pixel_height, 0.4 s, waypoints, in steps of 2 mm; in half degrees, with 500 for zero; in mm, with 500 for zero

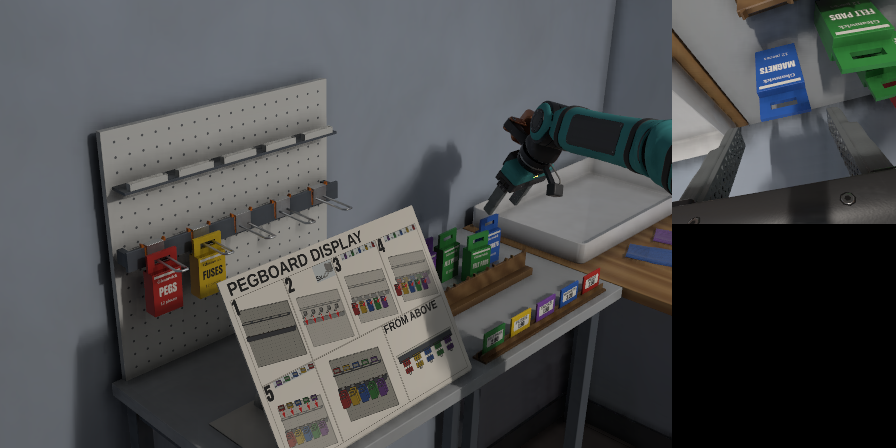R 349 706 1742, -33 86 38, -76 -1 -65, 72. Camera 1672, 0 40 92, 100 0 0

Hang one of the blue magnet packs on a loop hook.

R489219459500500499500
